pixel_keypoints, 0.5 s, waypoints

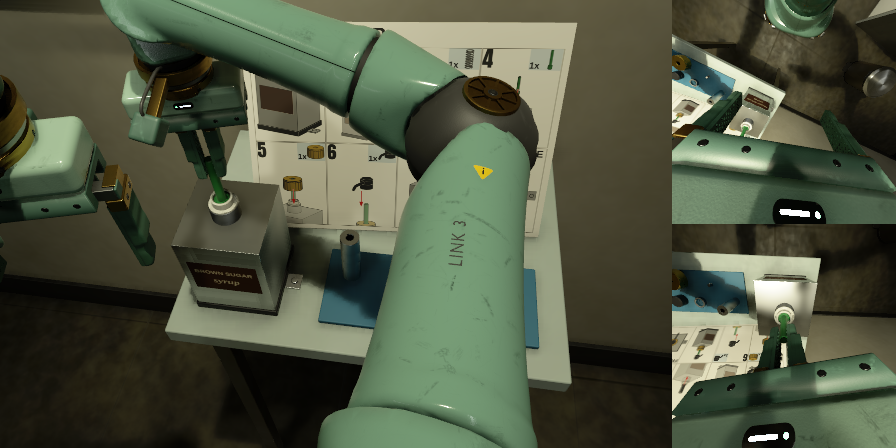R -141 -66 635, 6 60 80, -99 12 -2, 10. L -211 25 447, 6 61 79, -99 11 -2, 110. Camera 696, -6 -60 -79

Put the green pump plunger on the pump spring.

R346287506387412505364416506 L151385500
